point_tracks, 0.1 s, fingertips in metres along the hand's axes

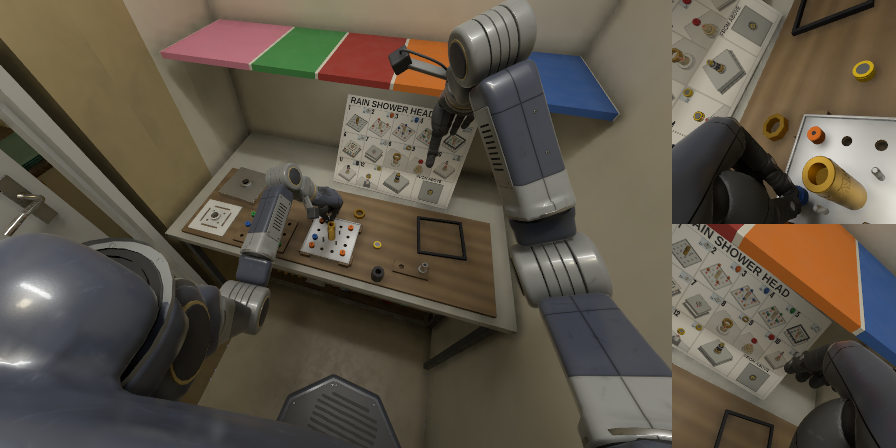R 201 -162 521, 0 61 79, 39 -73 56, 96, tips 15 -12 123, 21 106 124, 4 106 125, -13 107 122, -28 104 102. L -18 -14 809, 0 61 80, -89 36 -28, 0, tips 14 -40 125, 17 -49 125, 7 -44 68, -10 -41 61, -21 -40 55. Camera 689, 0 -61 -80
0: (456.9, 80.6, 0.426)
1: (429.5, 159.9, 0.489)
2: (439.3, 127.7, 0.554)
3 thumb: (0.015, -0.012, 0.123)
4 index: (0.021, 0.106, 0.124)
5 middle: (0.004, 0.106, 0.125)
6 ring: (-0.013, 0.107, 0.122)
7 little: (-0.028, 0.104, 0.102)
10: (328.8, 191.6, 0.714)
11: (326.5, 219.6, 0.807)
12: (332.2, 217.4, 0.812)
13 thumb: (0.014, -0.040, 0.125)
14 index: (0.017, -0.049, 0.125)
15 middle: (0.007, -0.044, 0.068)
16 ring: (-0.010, -0.041, 0.061)
17 little: (-0.021, -0.040, 0.055)

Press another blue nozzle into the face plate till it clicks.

0: (456.9, 80.7, 0.426)
1: (429.5, 159.9, 0.489)
2: (439.3, 127.7, 0.554)
10: (328.8, 191.9, 0.715)
11: (326.5, 219.9, 0.808)
12: (332.2, 217.6, 0.814)
13 thumb: (0.015, -0.046, 0.123)
14 index: (0.018, -0.047, 0.124)
15 middle: (0.007, -0.044, 0.067)
16 ring: (-0.010, -0.041, 0.060)
17 little: (-0.020, -0.040, 0.055)
